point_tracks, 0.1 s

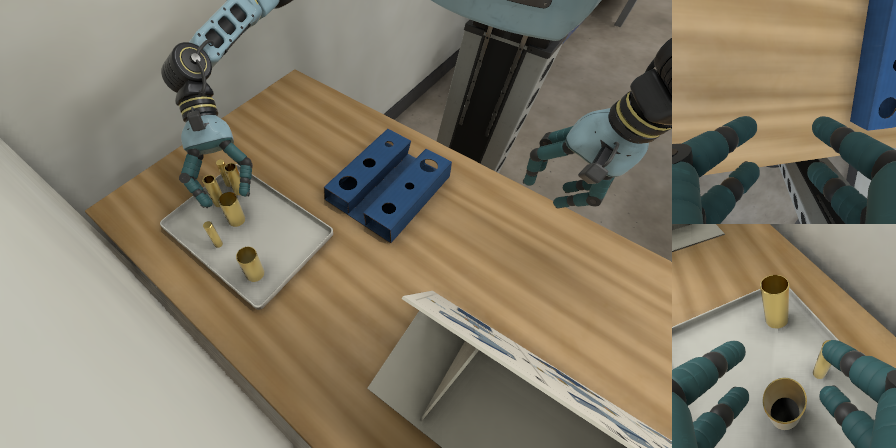R -195 -52 649, 27 96 8, -95 28 -15, 51, tips 19 -34 131, 19 34 131, -19 34 131, -19 -34 131. L 326 -63 557, -17 41 90, -75 -64 15, 36, tips 19 27 132, 19 -26 131, -19 -26 131, -19 26 132. Base. Camera 594, -3 -56 -83
0: (203.2, 126.2, 0.640)
1: (243.7, 187.8, 0.655)
2: (203.5, 198.7, 0.644)
3: (0.019, -0.034, 0.131)
4: (0.019, 0.034, 0.131)
5: (-0.019, 0.034, 0.131)
6: (-0.019, -0.034, 0.131)
10: (619.3, 130.7, 0.449)
11: (535.5, 169.4, 0.561)
12: (567.0, 192.9, 0.553)
13: (0.019, 0.027, 0.132)
14: (0.019, -0.026, 0.131)
15: (-0.019, -0.026, 0.131)
16: (-0.019, 0.026, 0.132)
base: (0.000, 0.000, 0.000)

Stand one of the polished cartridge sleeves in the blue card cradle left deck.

0: (205.4, 131.1, 0.649)
1: (245.3, 191.8, 0.664)
2: (205.4, 202.6, 0.653)
4: (0.019, 0.034, 0.130)
10: (619.4, 130.8, 0.449)
11: (535.6, 169.6, 0.561)
12: (567.0, 193.0, 0.553)
